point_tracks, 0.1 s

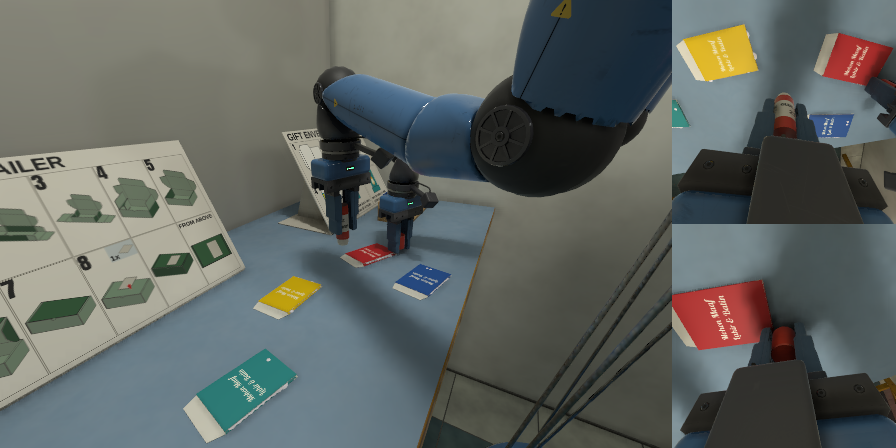R 148 49 719, 2 94 35, 81 -22 55, 26. L 13 0 565, 4 93 38, 80 -25 54, 24. Base. Camera 321, -2 -94 -35
0: (401.0, 194.4, 0.677)
1: (391.1, 246.4, 0.706)
2: (404.7, 241.3, 0.732)
10: (339.8, 157.9, 0.519)
11: (351.2, 220.2, 0.576)
12: (332.3, 226.3, 0.553)
base: (0.000, 0.000, 0.000)

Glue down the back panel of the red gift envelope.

0: (401.2, 196.0, 0.677)
1: (395.2, 246.4, 0.714)
2: (401.1, 244.2, 0.725)
10: (339.8, 157.9, 0.519)
11: (346.2, 221.9, 0.570)
12: (337.7, 224.6, 0.559)
